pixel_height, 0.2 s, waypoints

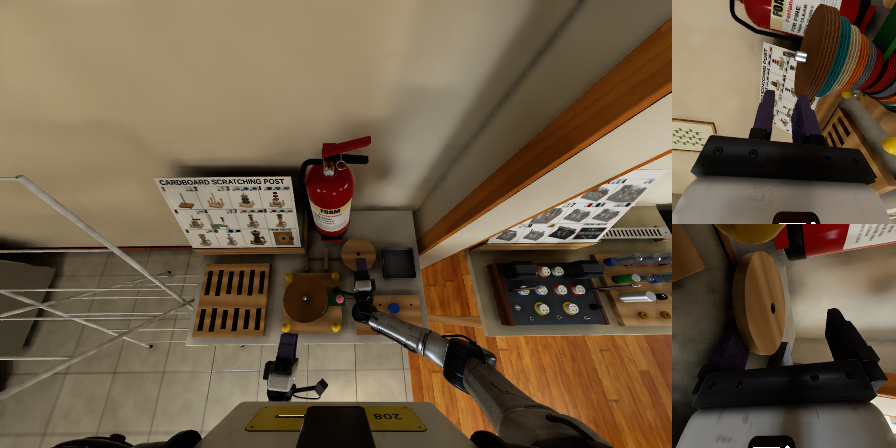R 94 882 159, -5 23 97, -1 -97 23, 94. L -124 663 -70, 9 0 100, 1 100 0, 24. Base. Head 0 69. Camera 914, 0 93 36, 100 0 0

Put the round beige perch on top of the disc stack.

R359264032500500500500 L288338251 B500500500
